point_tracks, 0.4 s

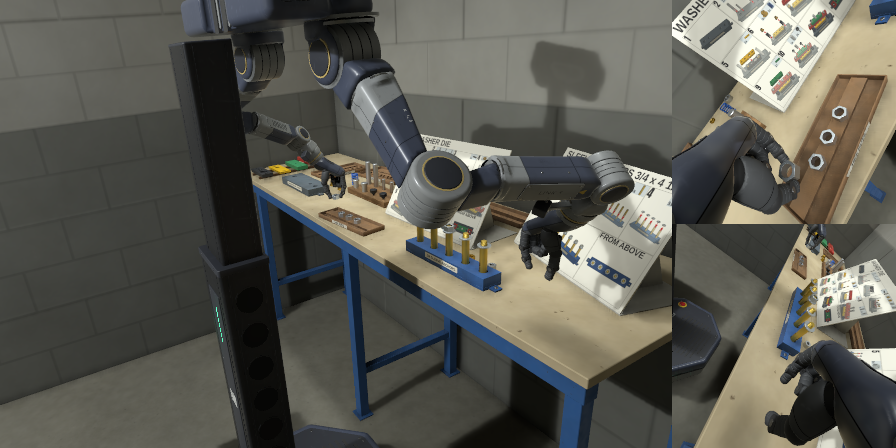R 400 87 950, 9 93 35, -36 -30 89, 23, tips 16 20 124, 15 73 125, 7 43 74, -10 41 66, -22 39 60. L -2 -103 1705, 8 93 36, -100 8 1, 10, tips 15 -29 124, 15 -65 125, 7 -44 67, -10 -41 60, -22 -41 55. Base. Camera 595, -8 -93 -35
0: (541.7, 209.8, 0.908)
1: (545.9, 271.4, 0.931)
2: (529.9, 263.0, 0.969)
3: (0.016, 0.020, 0.124)
4: (0.015, 0.073, 0.125)
5: (0.007, 0.043, 0.074)
6: (-0.010, 0.041, 0.066)
7: (-0.022, 0.039, 0.060)
10: (331.7, 160.8, 1.661)
11: (330.3, 194.2, 1.705)
12: (338.8, 193.5, 1.705)
13: (0.015, -0.029, 0.124)
14: (0.015, -0.065, 0.125)
15: (0.007, -0.044, 0.067)
16: (-0.010, -0.041, 0.060)
17: (-0.022, -0.041, 0.055)
base: (0.000, 0.000, 0.000)

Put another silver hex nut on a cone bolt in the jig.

0: (541.7, 209.8, 0.908)
1: (545.9, 271.3, 0.931)
2: (530.0, 263.0, 0.969)
7: (-0.021, 0.039, 0.060)
10: (335.7, 150.9, 1.624)
11: (335.8, 185.2, 1.667)
12: (341.5, 184.8, 1.666)
13: (0.015, -0.033, 0.123)
14: (0.015, -0.062, 0.124)
16: (-0.010, -0.041, 0.061)
17: (-0.021, -0.041, 0.055)
